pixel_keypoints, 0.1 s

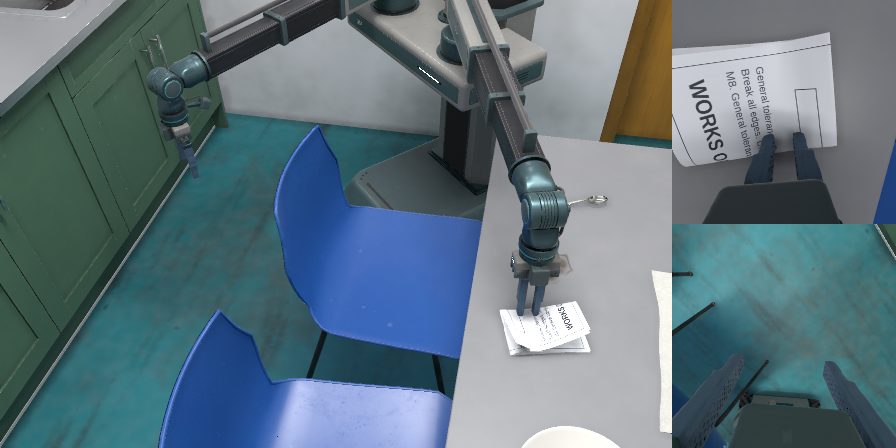R -379 -156 1631, 7 70 71, -49 -59 64, 80. L 375 166 1231, 7 80 60, -100 4 6, 18. Camera 1756, -7 -71 -71

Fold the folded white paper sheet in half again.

R342352500 L697556500671626501707625499
